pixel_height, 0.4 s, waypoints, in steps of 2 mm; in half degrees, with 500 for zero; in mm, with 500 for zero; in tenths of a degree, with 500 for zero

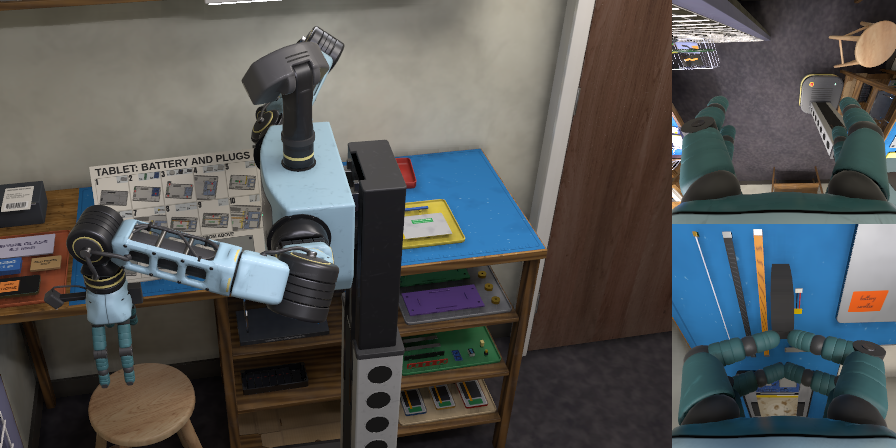R -175 1316 2015, -4 100 0, 18 1 -98, 6, tips 19 -11 108, 19 11 109, -19 5 107, -19 -5 107. L -336 939 961, 0 100 0, -16 0 99, 112, tips 19 66 131, 19 -66 131, -19 -66 131, -19 66 131. Base. Camera 2227, 0 59 81, 100 -1 0

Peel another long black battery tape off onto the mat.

R270190441500500501494t500507495i500488491m500492494r500507494 L118346644 B500500500
